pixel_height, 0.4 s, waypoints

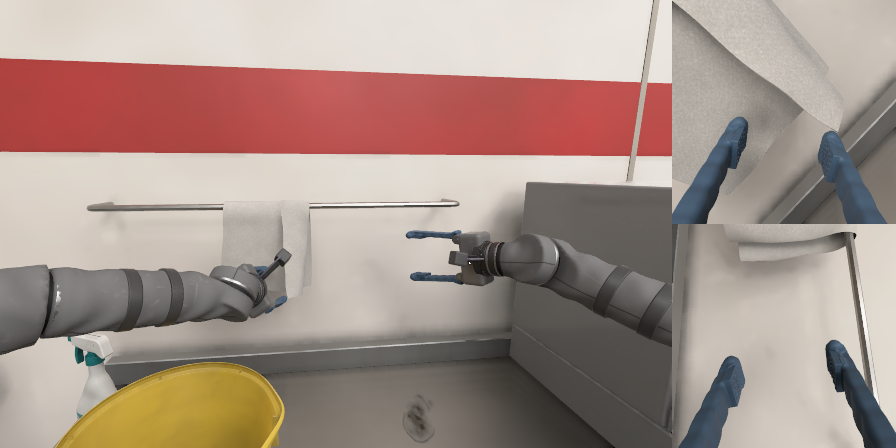R 185 187 695, -62 17 77, -11 -99 13, 80. L -159 270 719, 5 30 95, 57 77 -28, 70. Head -7 9. Camera 605, 0 16 99, 100 0 0

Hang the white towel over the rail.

R416254419 L210263421483490484500 E500501
